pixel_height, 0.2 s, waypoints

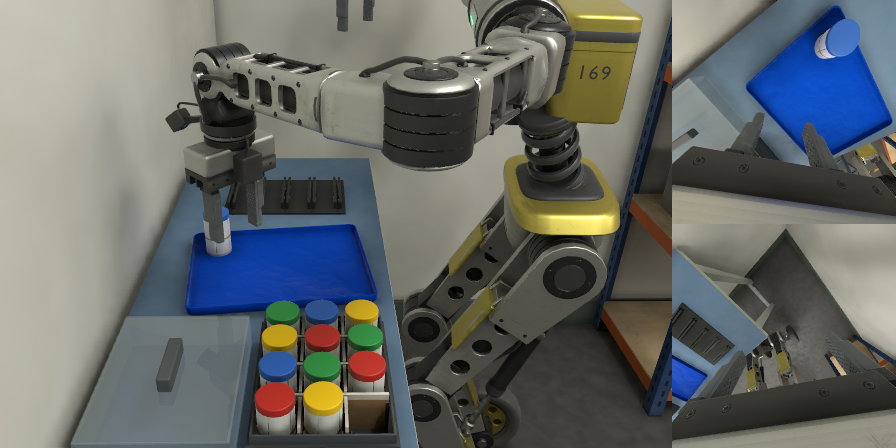R 44 266 1365, 0 100 0, 47 0 88, 110. L -132 415 745, 0 100 0, 69 0 72, 54. Base. Camera 533, 0 48 87, 100 -1 0

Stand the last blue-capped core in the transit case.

R355019267 L225208119500500500500 B500500500
